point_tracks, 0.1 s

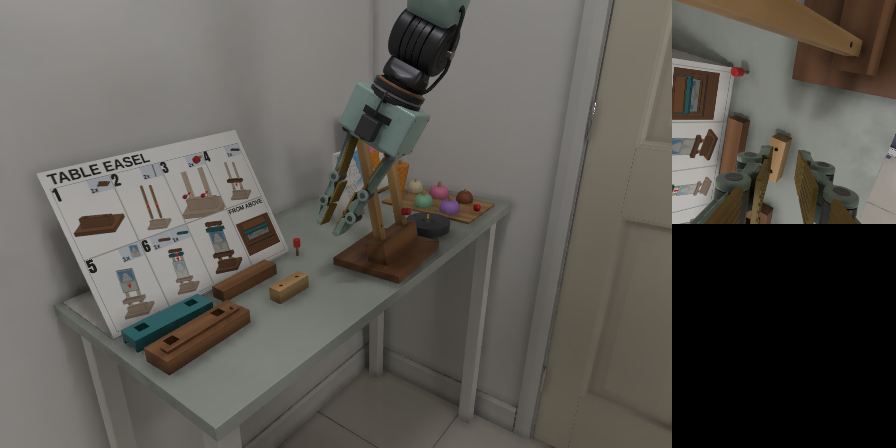R -1 -12 896, -41 81 41, 78 55 -31, 27. Camera 486, -2 -92 -39
0: (362.6, 160.6, 0.847)
1: (325.0, 209.8, 0.903)
2: (344.4, 223.4, 0.889)

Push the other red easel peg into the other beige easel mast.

0: (349.9, 158.4, 0.853)
1: (315.9, 209.2, 0.911)
2: (337.1, 222.6, 0.893)
